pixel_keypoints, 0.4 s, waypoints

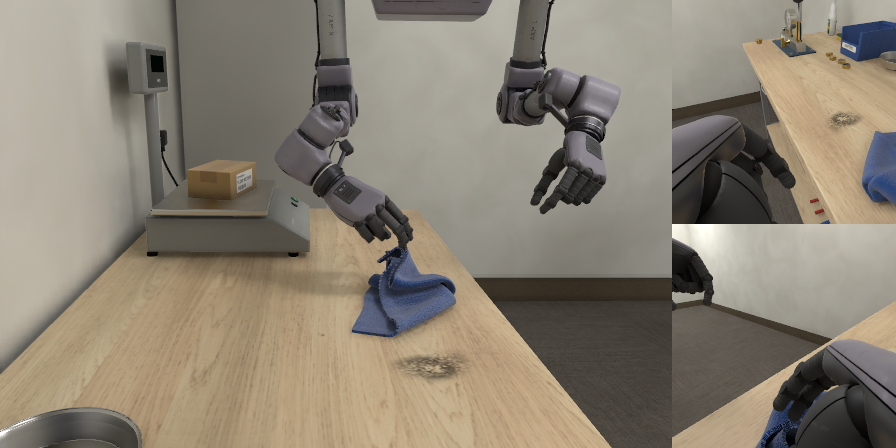R 104 20 951, 56 71 42, 49 12 -86, 42, tips 15 19 124, 23 75 125, 5 76 126, -11 40 66, -27 38 60. L 355 -35 913, -52 82 26, -4 -33 94, 24, tips 15 -19 124, 23 -74 126, 5 -43 75, -11 -40 66, -27 -38 60. Base. Camera 367, 2 -96 -27

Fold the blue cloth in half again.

R504401440534480443553485445t500499500i500500500m500500500r500500500l500500499 L750377500701462498709473503t500500500i500500500m500500500r500500500l500500500 B500500500
